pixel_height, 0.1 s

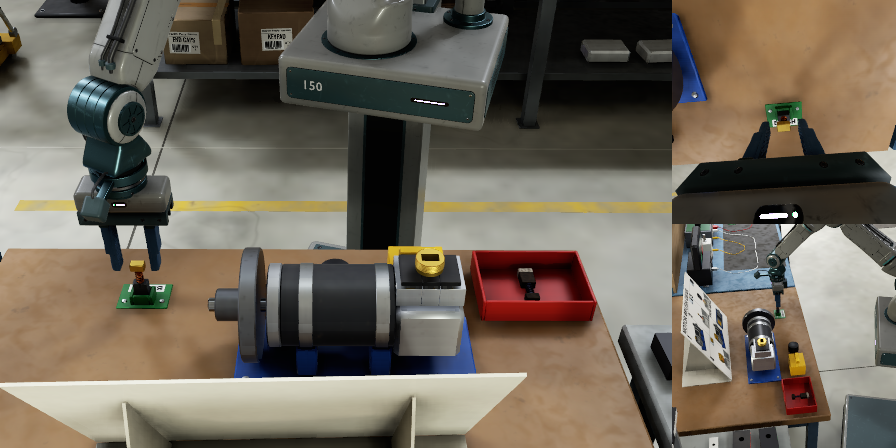R -263 667 819, 0 100 0, -100 0 0, 40. Camera 741, 0 60 80, 100 0 0

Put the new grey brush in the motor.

R135262068500500500500
